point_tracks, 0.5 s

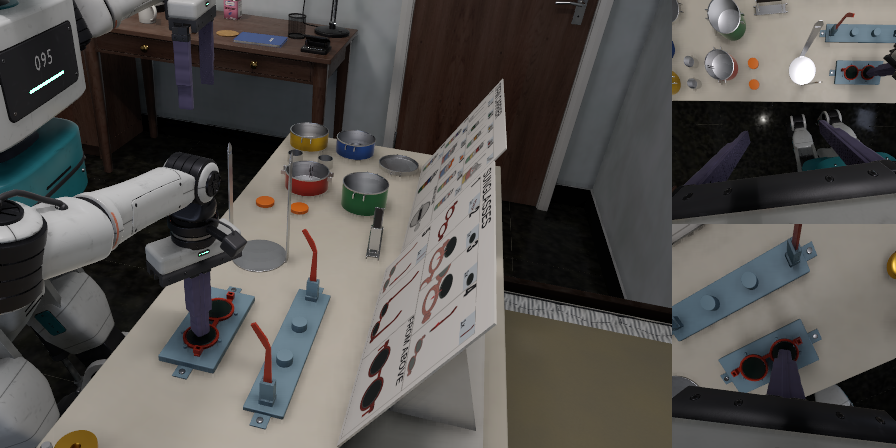R -212 158 896, -8 85 53, -74 30 -60, 0. L -255 -248 1055, -8 85 53, -7 52 -85, 128. Camera 659, 8 -85 -53
0: (195.1, 262.0, 0.833)
1: (204.6, 321.7, 0.902)
2: (193.3, 326.9, 0.890)
10: (192.9, 20.9, 0.992)
11: (184.4, 102.0, 0.992)
12: (206.8, 76.0, 1.118)

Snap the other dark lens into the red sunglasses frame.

0: (195.8, 265.4, 0.836)
1: (205.5, 324.5, 0.905)
2: (193.9, 329.9, 0.893)
10: (192.9, 20.9, 0.992)
11: (184.4, 102.1, 0.992)
12: (206.8, 76.0, 1.118)
